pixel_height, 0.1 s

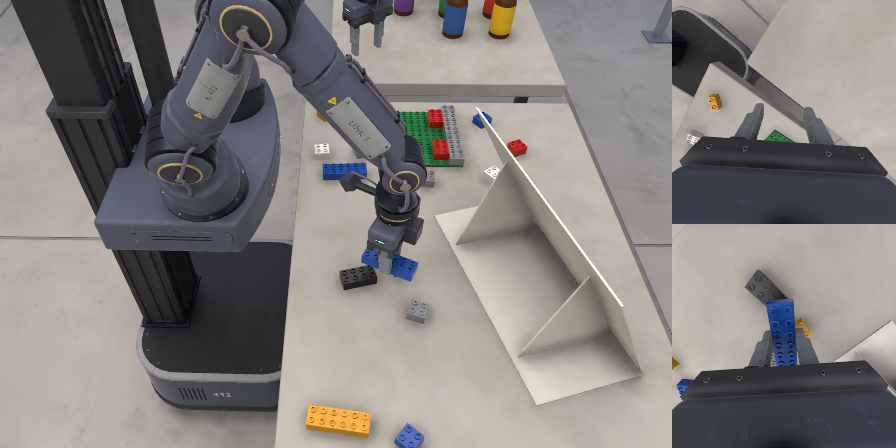R 93 780 614, 0 100 0, 47 0 88, 30. L 71 728 1227, 0 100 0, 84 0 55, 55. Base. Camera 851, 0 75 67, 100 0 0

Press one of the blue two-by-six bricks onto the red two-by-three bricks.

R391237072500514500470 L366045123500500500500 B500500500
